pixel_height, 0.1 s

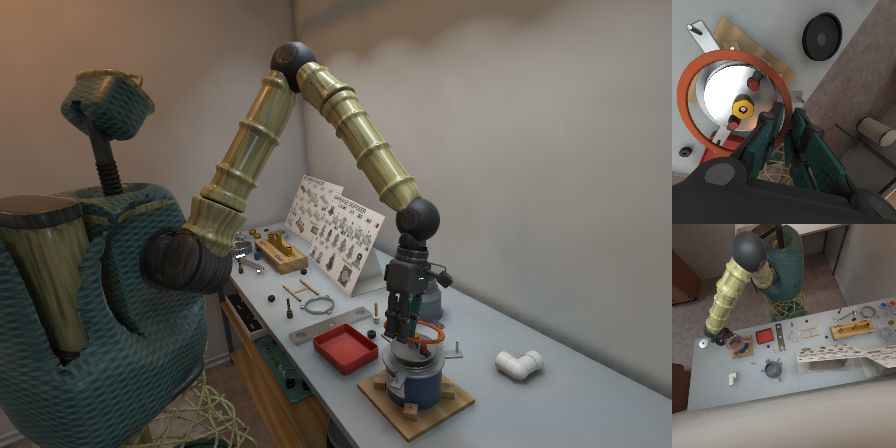R 99 470 683, -20 95 -22, -65 -30 -70, 13. Base. Camera 667, -2 32 95, 100 7 0

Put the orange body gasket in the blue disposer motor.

R401337179498500501487 B500500500
